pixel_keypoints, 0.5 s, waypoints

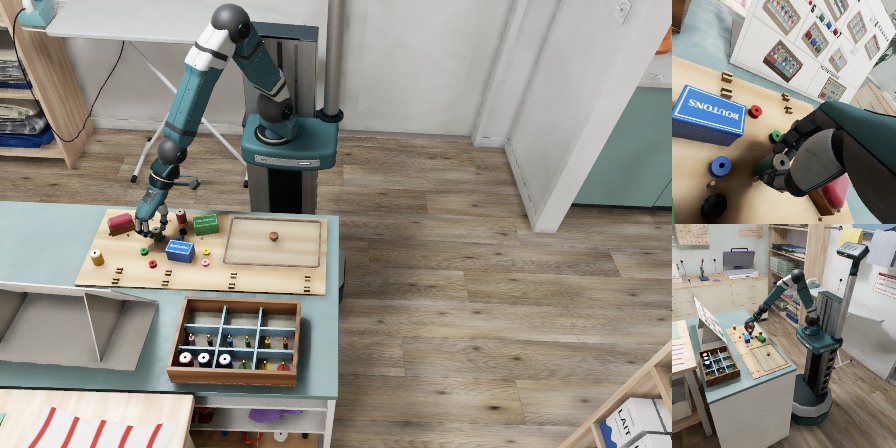R -500 19 1422, -5 68 73, -63 55 -55, 21, tips 16 28 125, 21 63 125, 4 64 125. Base. Camera 1133, 6 -68 -73

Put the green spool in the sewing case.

R308441467321485466313493472t501508498i500496499m500496499 B500500500
